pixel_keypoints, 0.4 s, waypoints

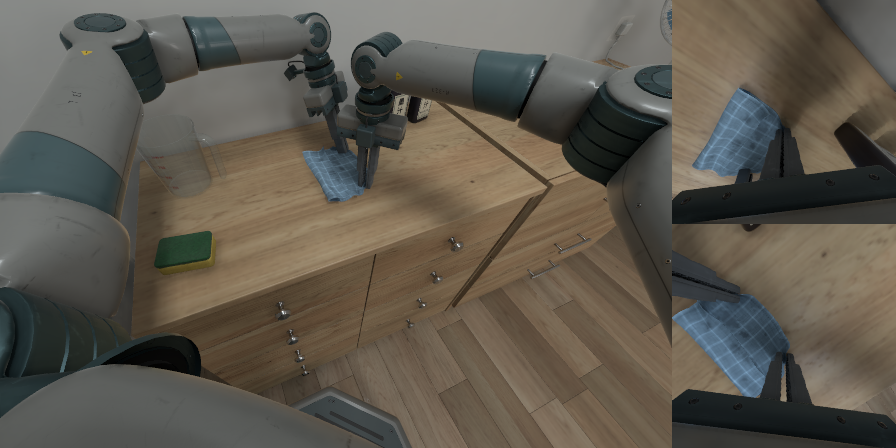R 70 -101 655, 0 63 77, 92 30 -25, 8. L 17 -203 734, 28 69 67, 38 -72 59, 2. Camera 455, 0 -64 -77

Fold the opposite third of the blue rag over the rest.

R533369503524433501533437504 L492320502507381505503391499
